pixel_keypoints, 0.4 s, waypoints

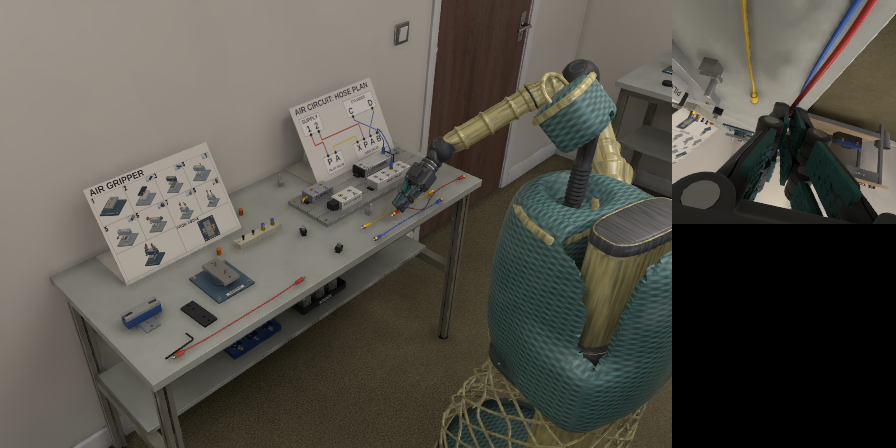R 212 -66 2084, -61 79 -9, 67 45 -59, 5. Base. Camera 2029, 0 -82 -57

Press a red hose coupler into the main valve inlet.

R605388457585436470588438472 B500500500
